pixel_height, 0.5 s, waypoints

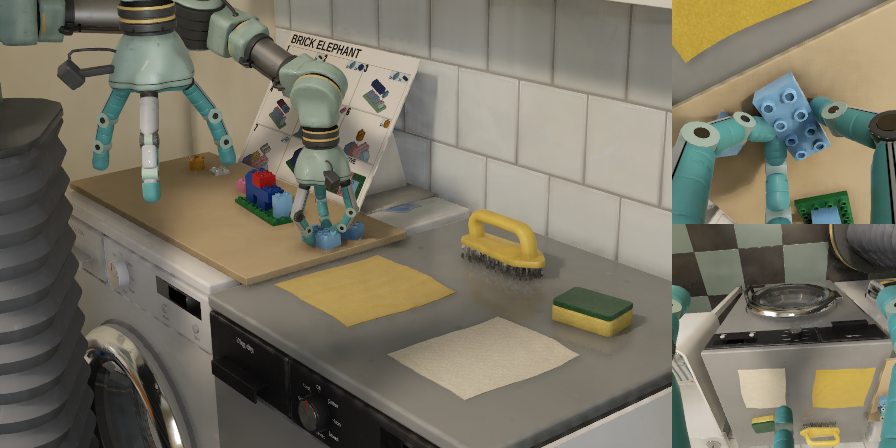R -203 346 1177, 0 100 0, -4 0 100, 142, tips 0 -82 147, 71 41 147, -71 41 147. L -38 630 1732, 0 100 0, -75 0 -66, 22, tips 0 30 146, 6 -12 141, -6 -12 141. Base. Camera 664, -1 34 94, 100 3 0

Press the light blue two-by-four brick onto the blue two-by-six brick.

L322221051500493500485t500474489i488515490m513515489 B500500500
